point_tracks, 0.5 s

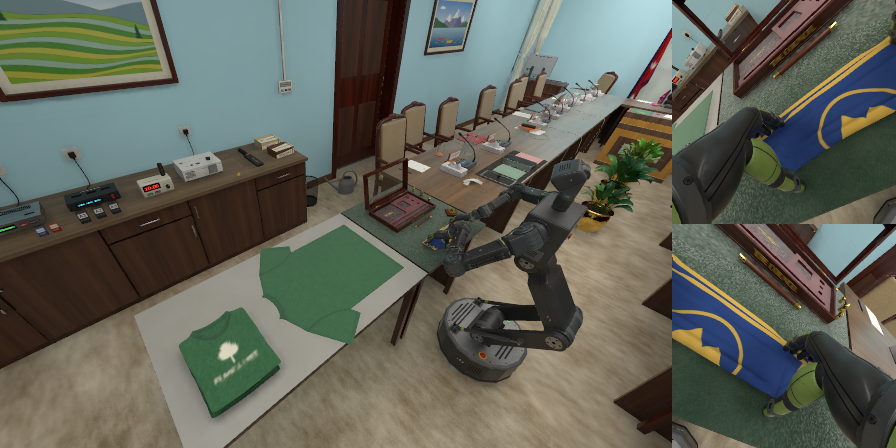R 798 33 1837, -2 79 61, -66 -47 58, 93, tips 15 -6 125, 21 100 125, 4 104 125, -13 100 122, -27 99 105. L 625 127 1708, -3 79 61, 66 47 -58, 93, tips 15 6 124, 21 -100 125, 4 -105 125, -12 -100 121, -28 -99 105. Base. Camera 1147, 4 -78 -62
0: (462.1, 213.2, 1.764)
1: (464.6, 232.3, 1.805)
2: (448.8, 223.9, 1.870)
3: (0.015, -0.006, 0.125)
4: (0.021, 0.100, 0.125)
5: (0.004, 0.104, 0.125)
6: (-0.013, 0.100, 0.122)
7: (-0.027, 0.099, 0.105)
10: (442.6, 228.6, 1.635)
11: (445.7, 248.7, 1.675)
12: (429.4, 239.1, 1.741)
13: (0.015, 0.006, 0.124)
14: (0.021, -0.100, 0.125)
15: (0.004, -0.105, 0.125)
16: (-0.012, -0.100, 0.121)
17: (-0.028, -0.099, 0.105)
base: (0.000, 0.000, 0.000)

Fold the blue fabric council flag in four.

0: (462.5, 211.3, 1.757)
1: (465.0, 230.4, 1.797)
2: (449.3, 222.4, 1.863)
4: (0.021, 0.099, 0.125)
5: (0.004, 0.100, 0.126)
7: (-0.028, 0.100, 0.105)
10: (443.0, 226.7, 1.628)
11: (446.0, 247.0, 1.668)
12: (430.1, 237.7, 1.733)
15: (0.004, -0.100, 0.125)
17: (-0.028, -0.100, 0.105)
